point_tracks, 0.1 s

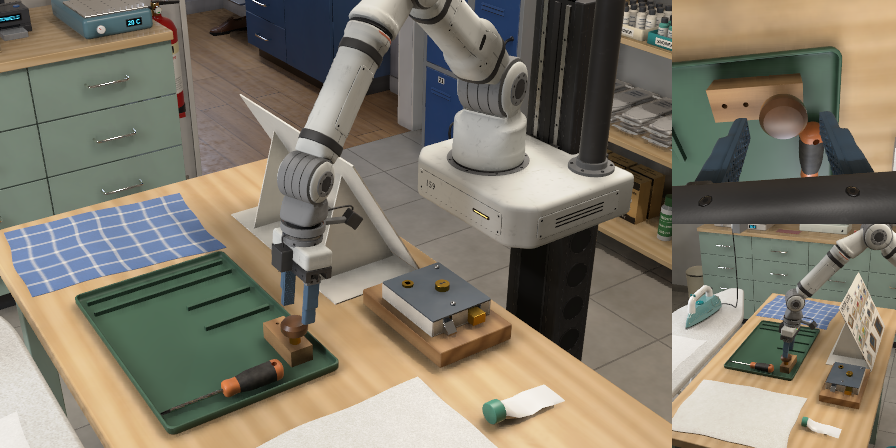R -61 133 1513, -7 91 41, 52 38 -76, 57. Base. Camera 933, -2 -88 -47
0: (301.2, 238.2, 1.464)
1: (285.6, 295.1, 1.543)
2: (309.1, 316.6, 1.484)
base: (0.000, 0.000, 0.000)

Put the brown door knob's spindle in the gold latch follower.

0: (297.7, 249.2, 1.469)
1: (282.5, 304.8, 1.549)
2: (305.3, 327.0, 1.490)
